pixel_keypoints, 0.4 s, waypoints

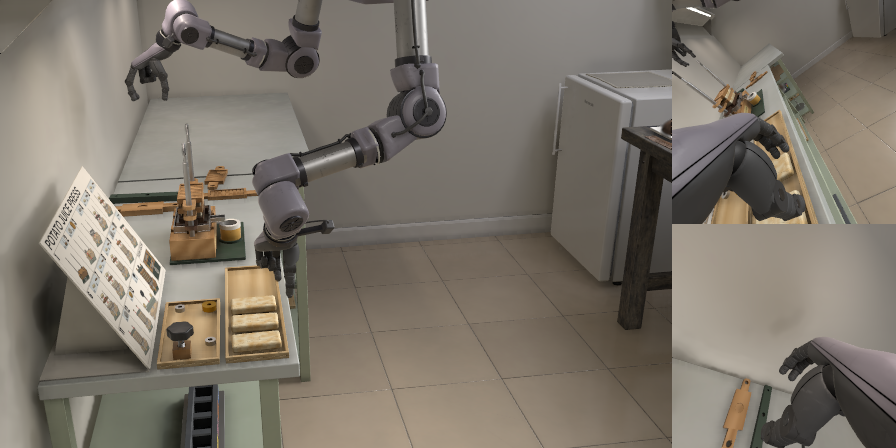R -485 -335 1995, 3 93 37, -99 -4 17, 66, tips 15 6 124, 24 87 126, 5 87 126, -11 40 66, -27 37 59. L -98 115 1516, 2 93 38, 24 36 -90, 58, tips 15 -10 124, 24 -83 125, 5 -84 125, -11 -40 66, -27 -37 59. Base. Camera 757, -2 -93 -37

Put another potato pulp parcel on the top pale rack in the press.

R309238500332307500298307500t500499500i500500500m500500500r500500498l500500500 L447501500454599498446571502t500500500i500500500m500499500r500500500l500500500 B534463452
